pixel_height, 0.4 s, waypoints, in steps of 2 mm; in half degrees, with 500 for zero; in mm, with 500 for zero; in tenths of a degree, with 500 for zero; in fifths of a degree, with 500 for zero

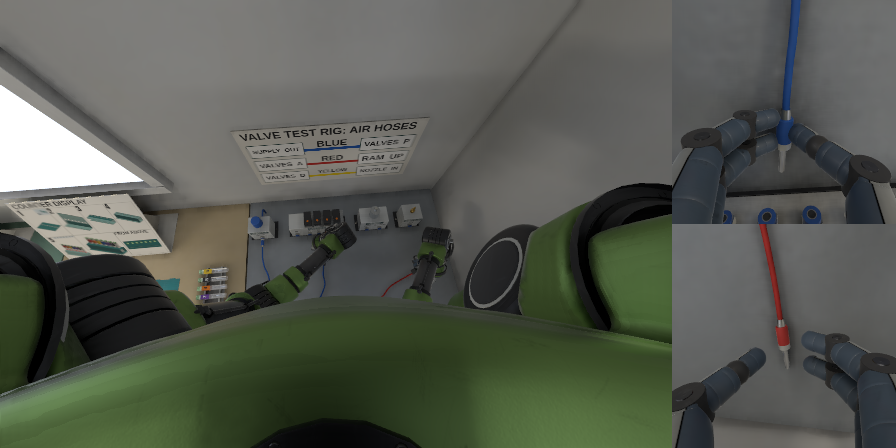R 341 904 154, -2 100 4, -39 -4 92, 30, tips 0 -24 145, 12 23 147, -12 23 146. L -48 946 240, 0 100 -1, -100 0 8, 7, tips 0 12 144, 12 -12 146, -12 -11 146. Base. Head -5 69. Camera 1819, 0 93 36, 100 0 0

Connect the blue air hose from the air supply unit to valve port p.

R420268458500500500501t500500500i500500500m500500500 L324249446500500500493t500478489i500518491m500518492 B500500500
